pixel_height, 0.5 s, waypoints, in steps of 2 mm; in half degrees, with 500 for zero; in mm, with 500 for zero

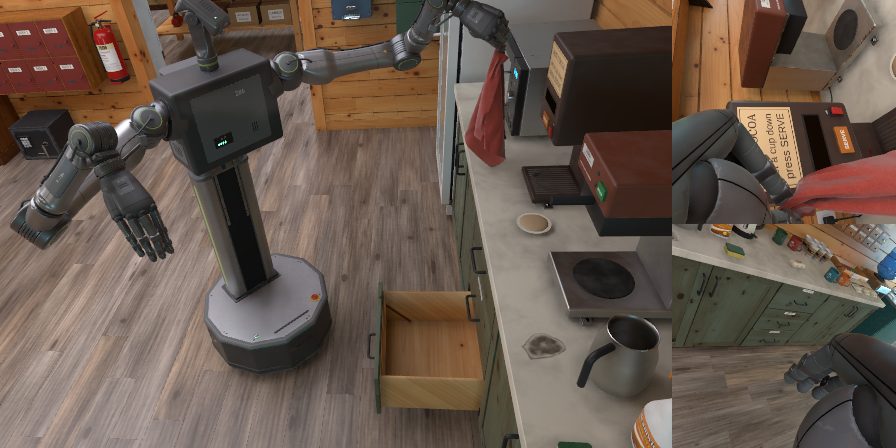R -490 700 874, 0 100 0, 63 0 -78, 114, tips 18 -13 147, 25 124 148, 5 125 149, -15 125 145, -33 123 122. L 451 589 1530, 66 70 27, -38 0 92, 0, tips 15 -44 149, 20 -61 149, 7 -53 75, -12 -51 66, -26 -50 61. Camera 1947, -6 63 78, 100 10 0

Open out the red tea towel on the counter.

R153235623500500500500 L499044689500502500500t503483495i503515495m500501500r500500500l501501501
